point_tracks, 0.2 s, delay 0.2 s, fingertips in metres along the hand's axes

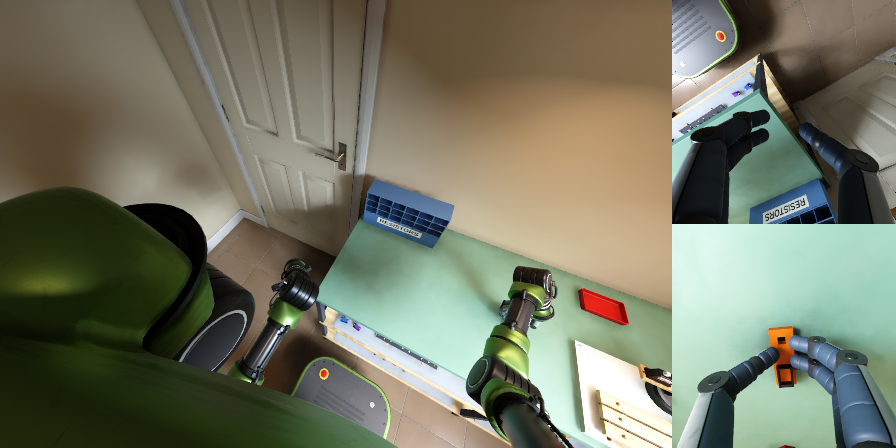R 623 335 798, 1 61 79, -75 -52 41, 10, tips 0 -13 142, 12 14 144, -12 14 144. L -108 193 778, 7 39 92, -47 -80 37, 32, tips 0 26 145, 12 -24 146, -12 -24 146. Base. Camera 1655, 0 -61 -79
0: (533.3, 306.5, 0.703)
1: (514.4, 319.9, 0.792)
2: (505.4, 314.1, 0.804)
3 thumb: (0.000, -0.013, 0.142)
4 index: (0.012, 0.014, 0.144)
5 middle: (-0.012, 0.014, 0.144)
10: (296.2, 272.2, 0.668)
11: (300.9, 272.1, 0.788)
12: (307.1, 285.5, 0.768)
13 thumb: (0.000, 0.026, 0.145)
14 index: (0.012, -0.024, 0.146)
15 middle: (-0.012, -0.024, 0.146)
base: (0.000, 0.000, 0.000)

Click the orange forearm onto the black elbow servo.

0: (534.2, 301.2, 0.685)
1: (513.4, 314.3, 0.776)
2: (507.1, 311.0, 0.783)
3 thumb: (0.000, 0.016, 0.124)
4 index: (0.012, -0.011, 0.132)
5 middle: (-0.012, -0.011, 0.132)
10: (296.5, 272.0, 0.668)
11: (301.2, 272.0, 0.788)
12: (307.4, 285.3, 0.769)
15 middle: (-0.012, -0.023, 0.146)
